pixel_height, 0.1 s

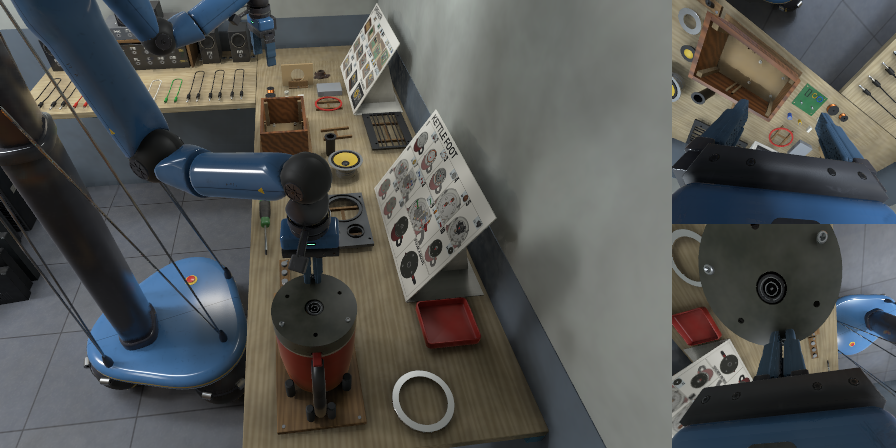R -43 609 483, 0 100 0, -100 0 -5, 8. L -230 570 1340, 0 100 0, -52 0 85, 94. Base. Camera 841, 0 70 71, 100 0 0

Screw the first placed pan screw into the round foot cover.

R312273231500557500492 L264055270 B500500500
